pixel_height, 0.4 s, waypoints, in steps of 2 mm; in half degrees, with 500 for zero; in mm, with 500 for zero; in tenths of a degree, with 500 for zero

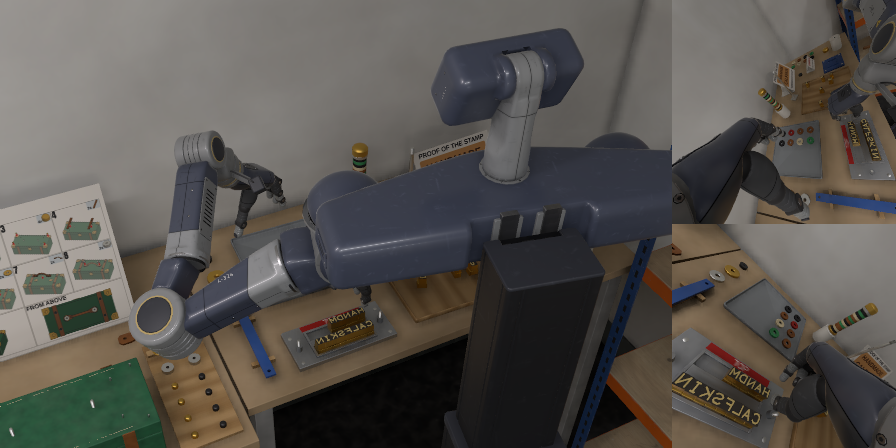R 56 1260 1208, 8 100 4, -40 -1 92, 11, tips 15 29 125, 15 65 126, 7 44 74, -10 40 66, -22 39 60. L -141 1042 1207, 0 100 0, -62 0 -79, 96, tips 15 12 123, 21 -106 124, 4 -106 125, -13 -107 122, -28 -104 102. Base. Camera 2147, 0 66 75, 100 0 0

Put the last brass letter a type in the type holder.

R409255444507506483499t500500500i500499500m500500500r500500500l501500500 L259214553 B500500500
